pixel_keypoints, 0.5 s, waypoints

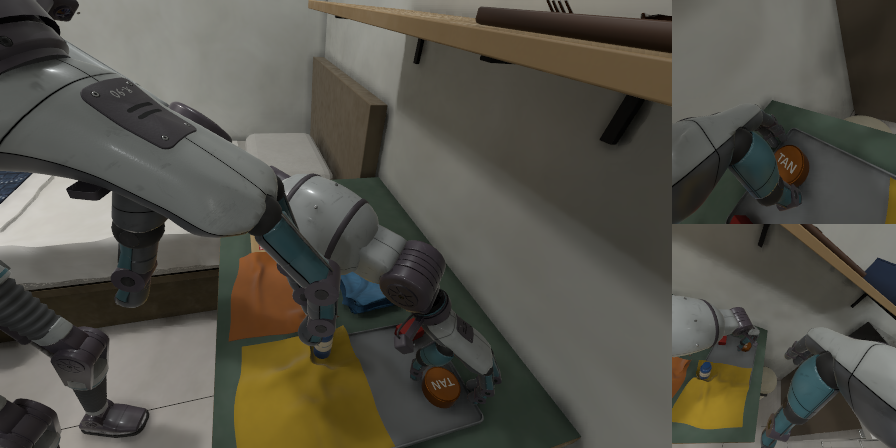R -89 58 241, -8 81 59, 99 10 0, 119, tips 21 -14 152, 30 130 154, 6 130 155. L 204 293 574, -9 80 59, -97 -22 14, 83, tips 21 -6 153, 34 -110 154, 10 -110 154. Base. Camera 590, 8 -80 -59

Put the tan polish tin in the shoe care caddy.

R358394499299594500474622500t500500500 L630679501588725498627742505t500483500i500517500m499516500 B501500500
